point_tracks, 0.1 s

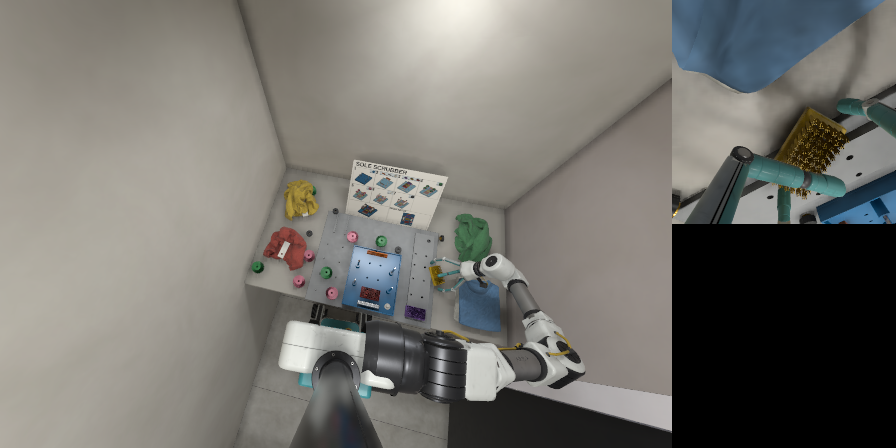R 491 234 1241, -36 27 89, -91 12 -40, 115, tips 0 53 154, 60 35 199, -60 34 199. Base. Camera 2032, -1 -40 -91
0: (460.9, 270.6, 1.133)
1: (451.3, 270.6, 1.268)
2: (429.6, 276.3, 1.213)
3: (0.000, 0.053, 0.154)
4: (0.060, 0.035, 0.199)
5: (-0.060, 0.034, 0.199)
base: (0.000, 0.000, 0.000)

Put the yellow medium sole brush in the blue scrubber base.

0: (460.8, 270.4, 1.135)
1: (451.3, 270.5, 1.269)
2: (429.5, 276.2, 1.215)
5: (-0.060, 0.035, 0.199)
